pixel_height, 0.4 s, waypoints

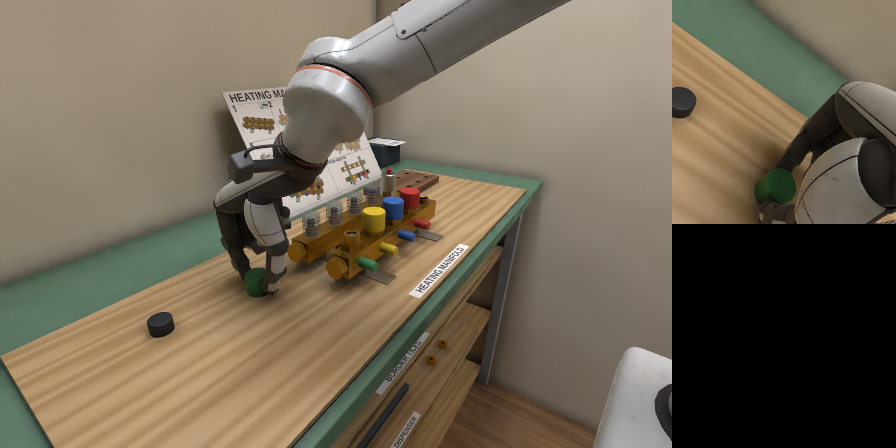R -120 287 462, 0 100 0, -77 0 63, 15, tips 21 40 176, 22 91 178, 9 61 102, -14 57 91, -30 56 82. Base. Camera 321, -1 41 91, 100 2 0

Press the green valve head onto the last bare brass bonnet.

R257250074500500500485t502523493i503478493m500500494r500501494l501501495 B500500500
